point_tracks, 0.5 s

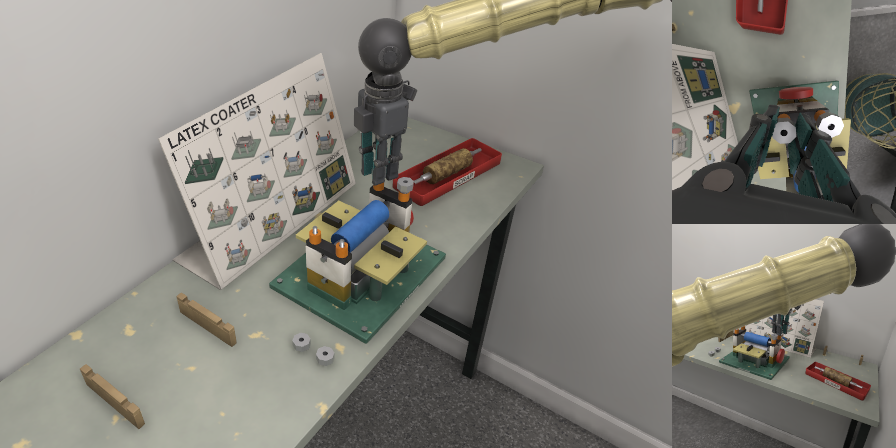R 80 -103 1096, 1 77 63, 50 55 -67, 24. Base. Camera 792, 0 -77 -63
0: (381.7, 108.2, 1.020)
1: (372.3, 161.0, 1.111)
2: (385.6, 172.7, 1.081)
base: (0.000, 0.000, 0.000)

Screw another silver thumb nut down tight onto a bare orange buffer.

0: (381.3, 109.2, 1.021)
1: (368.1, 160.5, 1.116)
2: (389.3, 175.0, 1.079)
